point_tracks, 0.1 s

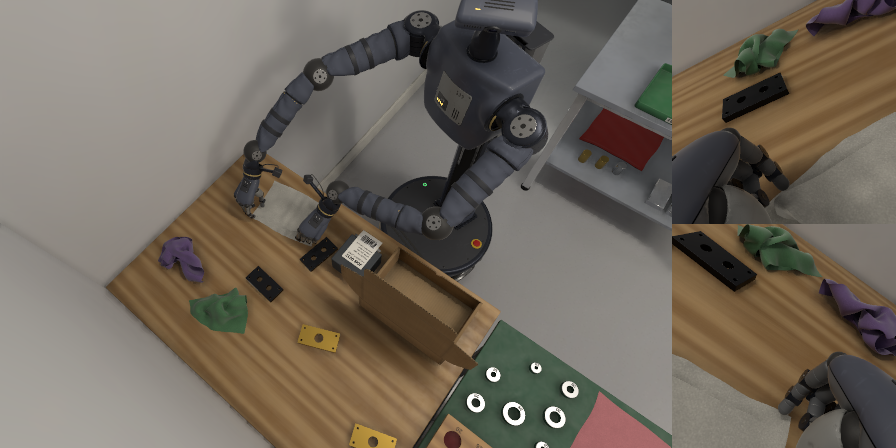R -273 -49 1560, 17 50 85, -57 75 -33, 21, tips 15 22 124, 15 72 125, 6 44 74, -10 41 66, -21 39 60. L -102 31 1511, -17 33 93, 62 -70 36, 21, tips 15 -21 124, 15 -73 125, 6 -43 74, -9 -40 66, -21 -39 59. Base. Camera 1386, -5 -44 -89
0: (244.7, 189.5, 1.458)
1: (260.2, 204.5, 1.567)
2: (252.8, 213.3, 1.554)
3: (0.015, 0.022, 0.124)
4: (0.015, 0.072, 0.125)
5: (0.006, 0.044, 0.074)
6: (-0.010, 0.041, 0.066)
7: (-0.021, 0.039, 0.060)
10: (308.6, 220.2, 1.400)
11: (308.6, 227.8, 1.519)
12: (300.6, 236.5, 1.504)
13: (0.015, -0.021, 0.124)
14: (0.015, -0.073, 0.125)
15: (0.006, -0.043, 0.074)
16: (-0.009, -0.040, 0.066)
17: (-0.021, -0.039, 0.059)
base: (0.000, 0.000, 0.000)

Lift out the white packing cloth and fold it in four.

0: (244.8, 188.9, 1.456)
1: (260.2, 204.0, 1.565)
2: (252.8, 212.8, 1.551)
5: (0.006, 0.044, 0.075)
10: (308.7, 219.6, 1.397)
11: (308.7, 227.2, 1.516)
12: (300.7, 236.0, 1.501)
14: (0.014, -0.072, 0.125)
16: (-0.010, -0.041, 0.066)
